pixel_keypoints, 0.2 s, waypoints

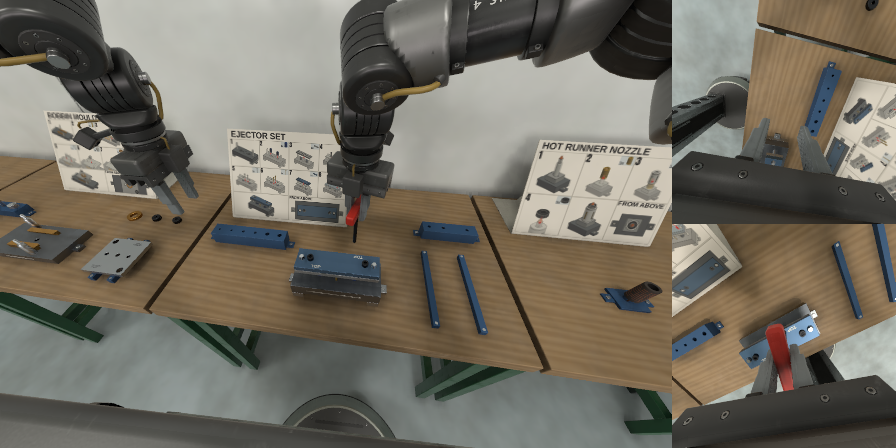R 44 -24 475, 1 69 73, 91 29 -28, 18. L -308 -48 454, 0 70 71, 14 -71 69, 40. Base. Camera 576, 0 -70 -72

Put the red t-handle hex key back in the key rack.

R546404514533477504543479520 L313379500357450500339478500
